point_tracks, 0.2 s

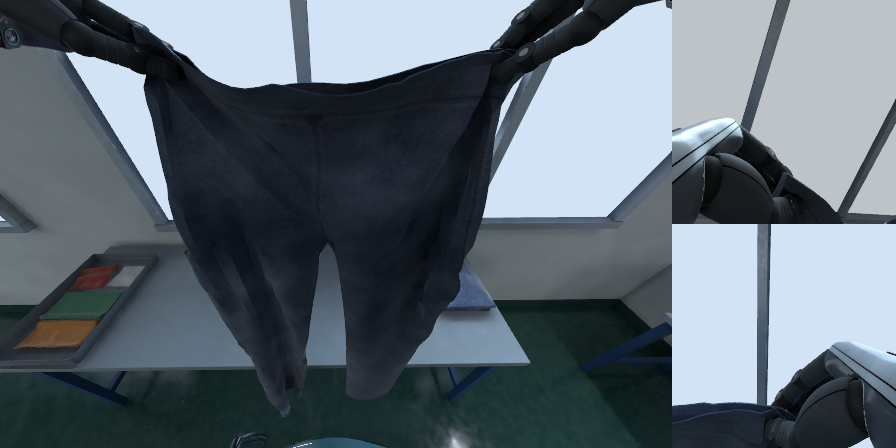R 165 -155 223, -65 42 63, 8 -79 61, 0, tips 15 43 122, 20 57 125, 4 56 124. L -167 -156 221, 87 24 43, 15 70 -70, 0, tips 15 -42 122, 20 -55 125, 4 -55 125. Base. Head 0 40. Camera 1012, 0 -77 -64
0: (705.6, -90.5, 0.147)
1: (504.5, 70.8, 0.216)
2: (497.1, 63.5, 0.229)
3: (0.015, 0.043, 0.122)
4: (0.020, 0.057, 0.125)
5: (0.004, 0.056, 0.124)
10: (-24.3, -22.0, 0.169)
11: (161.2, 67.1, 0.214)
12: (169.0, 62.8, 0.228)
13: (0.015, -0.042, 0.122)
14: (0.020, -0.055, 0.125)
15: (0.004, -0.055, 0.125)
base: (0.000, 0.000, 0.000)
head: (0.000, 0.699)

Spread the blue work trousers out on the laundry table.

0: (659.4, -10.2, 0.168)
1: (490.2, 113.1, 0.238)
2: (484.1, 104.3, 0.250)
3: (0.018, 0.064, 0.112)
4: (0.020, 0.040, 0.118)
5: (0.005, 0.049, 0.121)
10: (17.6, 39.1, 0.191)
11: (178.1, 108.9, 0.236)
12: (184.3, 102.6, 0.250)
13: (0.018, -0.065, 0.111)
14: (0.020, -0.038, 0.117)
15: (0.005, -0.048, 0.121)
